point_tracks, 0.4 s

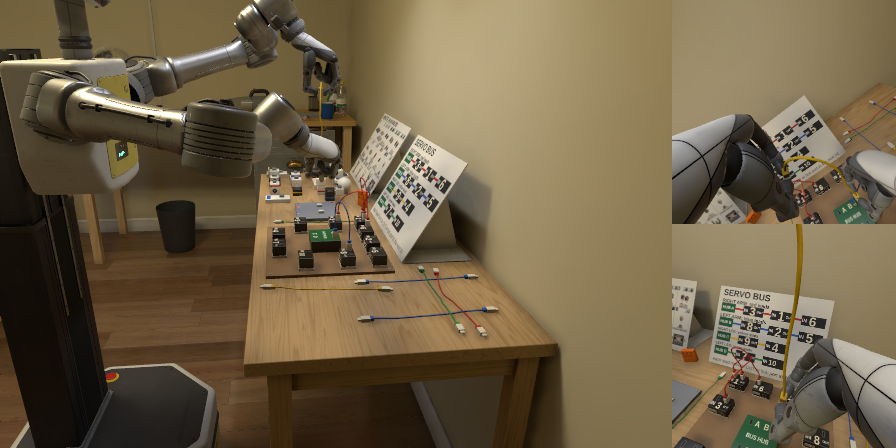R -37 -121 1193, -7 64 77, 99 -3 11, 0, tips 18 39 122, 19 62 123, 7 48 73, -11 44 65. L -39 -323 1178, -1 94 35, -99 3 -12, 0, tips 18 -39 122, 19 -62 123, 7 -49 68, -12 -47 60. Base. Camera 1285, 1 -94 -35
0: (322.6, 138.4, 1.101)
1: (316.5, 175.3, 1.192)
2: (324.4, 175.1, 1.194)
3: (0.018, 0.039, 0.122)
4: (0.019, 0.062, 0.123)
5: (0.007, 0.048, 0.073)
6: (-0.011, 0.044, 0.065)
10: (319.7, 41.7, 1.136)
11: (315.5, 93.3, 1.177)
12: (323.6, 93.3, 1.179)
13: (0.018, -0.039, 0.122)
14: (0.019, -0.062, 0.123)
15: (0.007, -0.049, 0.068)
16: (-0.012, -0.047, 0.060)
base: (0.000, 0.000, 0.000)

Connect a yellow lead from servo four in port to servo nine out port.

0: (321.2, 138.6, 1.103)
1: (315.2, 175.4, 1.194)
2: (323.1, 175.2, 1.196)
3: (0.021, 0.065, 0.110)
4: (0.024, 0.039, 0.108)
5: (0.007, 0.048, 0.068)
6: (-0.011, 0.045, 0.061)
10: (318.9, 43.4, 1.142)
11: (314.7, 94.7, 1.182)
12: (322.7, 94.7, 1.184)
13: (0.019, -0.066, 0.108)
14: (0.024, -0.038, 0.108)
15: (0.007, -0.048, 0.068)
